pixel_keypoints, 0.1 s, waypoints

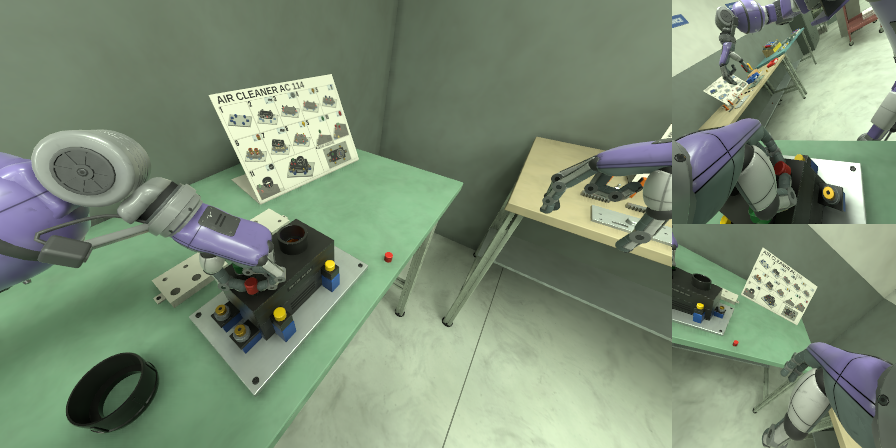R 349 -4 332, 0 75 66, -44 -59 68, 75, tips 15 2 124, 24 92 125, 6 91 125, -10 40 66. L -119 95 351, 3 75 66, -100 4 0, 5, tips 18 -32 106, 18 -60 108, 6 -44 65, -10 -42 58. Base. Head 0 41. Camera 1268, 0 -75 -66

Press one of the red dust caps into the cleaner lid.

R824365499793528494710466504t500500500i500500500m500500500r500500500 L391506501411595501425594501t499498498i501506497m500500499r500500500 B500501500 E501496
